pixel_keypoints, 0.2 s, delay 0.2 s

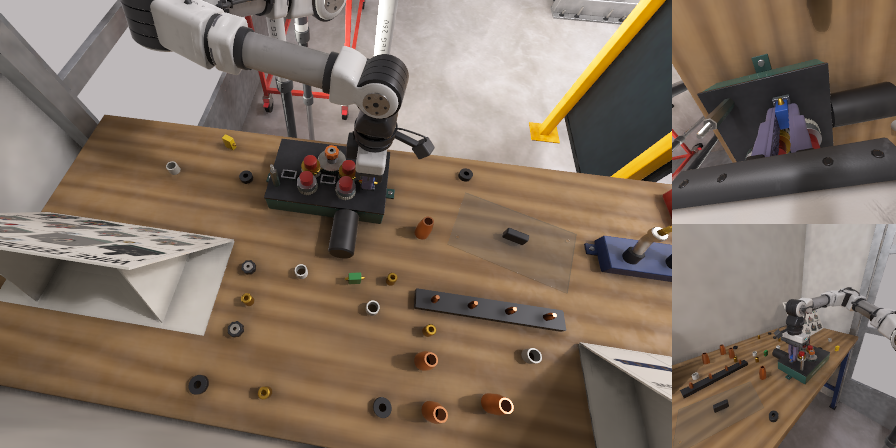R 65 -91 640, 0 45 89, -15 88 -44, 13. Base. Camera 609, 0 -44 -90

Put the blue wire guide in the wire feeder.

R537372503532418508529447498 B500500500
